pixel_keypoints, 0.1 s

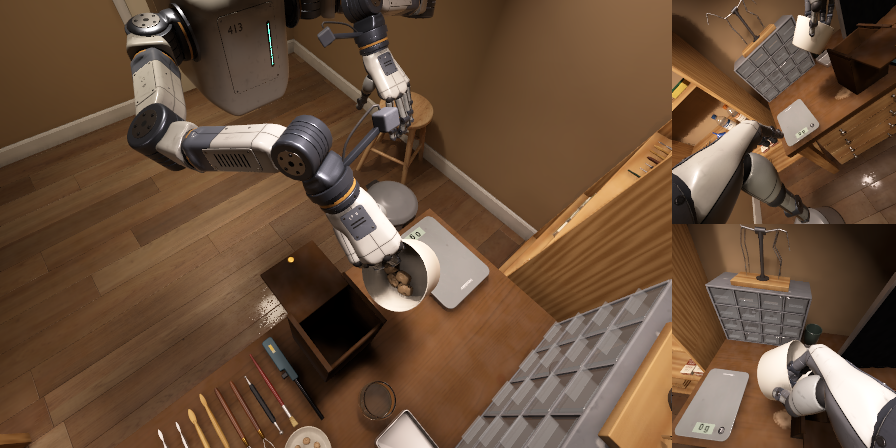R 89 29 516, 36 22 91, 45 81 -37, 0, tips 18 41 123, 21 54 126, 6 50 124, -13 49 121, -26 49 108. L 92 -235 717, -6 52 85, -64 -68 37, 96, tips 15 12 123, 21 -106 124, 4 -106 125, -13 -107 122, -28 -104 102. Camera 755, 6 -52 -85

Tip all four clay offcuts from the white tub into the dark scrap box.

R514523502542523494551542491t494535480i498473486m499492495r501496498l501500500 L550269500523322500558365500
